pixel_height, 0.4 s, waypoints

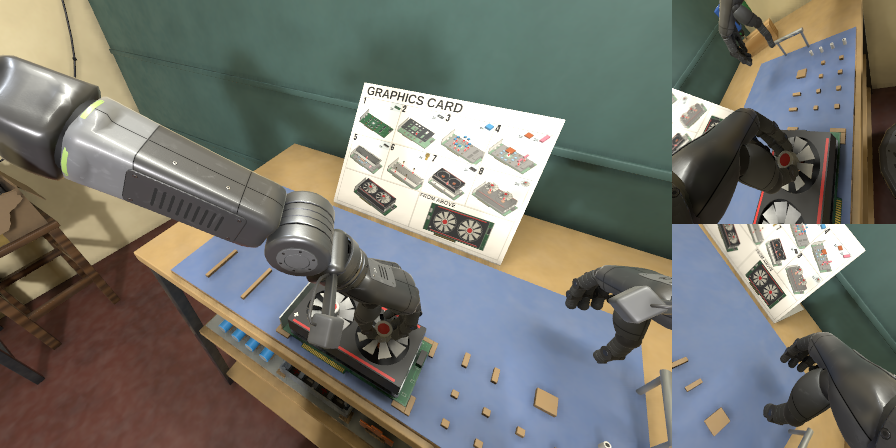R 338 394 216, 0 100 0, 14 0 99, 63, tips 15 8 125, 21 85 126, 4 86 126, -12 86 122, -27 88 109. L 64 425 230, 0 100 0, -100 0 -8, 20, tips 15 -28 124, 21 -62 125, 4 -64 126, -12 -57 122, -28 -59 109. Base. Camera 516, -1 68 74, 100 2 0

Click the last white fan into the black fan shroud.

R589325122500500500501t500500500i500501500m500500500r500500500l500500500 L384331089501501500485t500489497i500504499m501508497r500500500l500499500 B500500500
